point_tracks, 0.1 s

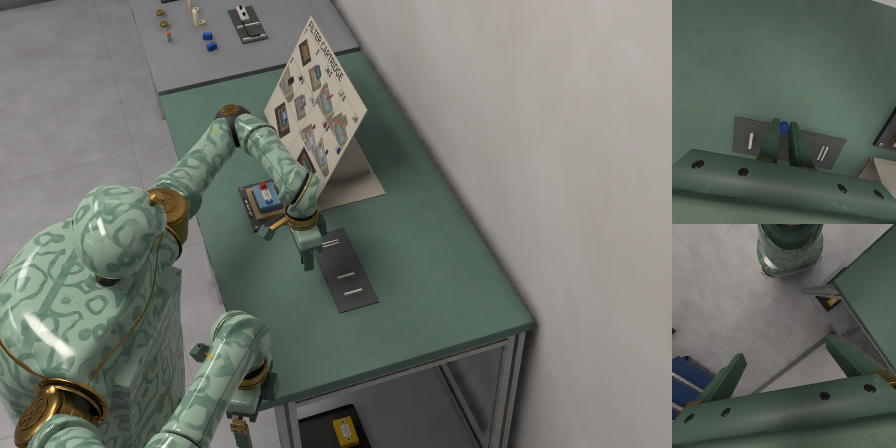R -132 319 1475, 5 71 71, 20 -70 69, 110. L -61 80 1888, 5 72 70, -31 -65 69, 13. Base. Camera 1461, -5 -71 -70
0: (246.3, 373.0, 1.390)
1: (244.3, 450.0, 1.430)
2: (265.2, 383.4, 1.519)
10: (301.8, 219.9, 1.804)
11: (303.9, 255.4, 1.899)
12: (308.3, 266.0, 1.876)
base: (0.000, 0.000, 0.000)

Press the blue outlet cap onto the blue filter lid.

0: (246.3, 373.0, 1.390)
1: (244.4, 450.0, 1.430)
2: (265.3, 383.5, 1.519)
10: (298.1, 202.4, 1.840)
11: (300.7, 238.6, 1.933)
12: (304.4, 247.2, 1.914)
